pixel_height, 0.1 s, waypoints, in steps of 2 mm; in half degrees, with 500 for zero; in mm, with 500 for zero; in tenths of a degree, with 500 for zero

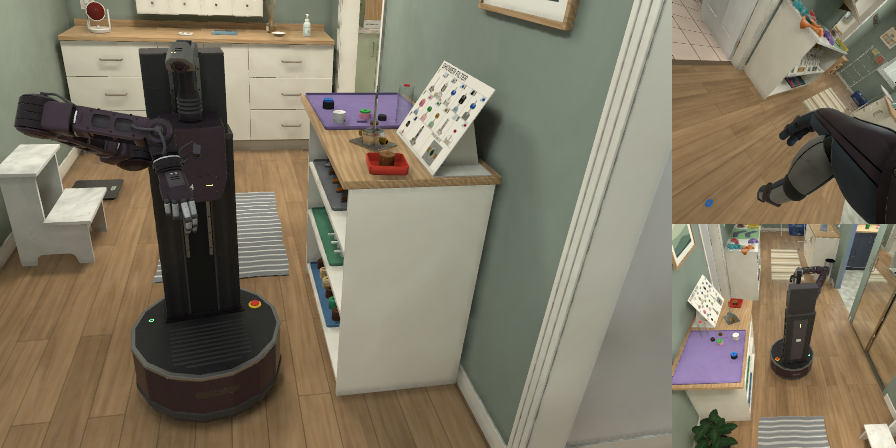R -314 566 1064, 0 100 1, 51 0 -86, 59, tips 12 3 105, 20 75 106, 5 75 105, -8 34 55, -18 33 50. Base. Camera 1463, 2 46 89, 100 -5 0

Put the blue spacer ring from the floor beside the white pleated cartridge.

R186233433t500499500i500500500m500500500r500500499l500500500 B500500500
